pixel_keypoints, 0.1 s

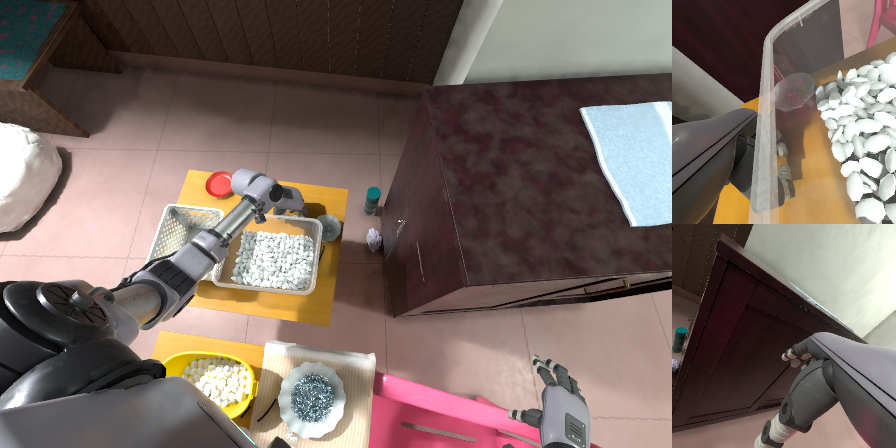R 379 326 608, 9 14 99, 53 -85 8, 96, tips 15 -12 123, 26 105 124, 5 106 125, -16 106 122, -40 102 103. L -143 -22 975, -15 42 89, -96 16 -23, 2, tips 15 -34 108, 22 -59 109, 5 -43 74, -11 -40 66, -27 -38 59. Base. Head 38 69. Camera 905, 0 -36 -93

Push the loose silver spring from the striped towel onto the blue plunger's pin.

R729787500 L456461504450491502460489504t500500500i500500500m500500500r500500500l500500500
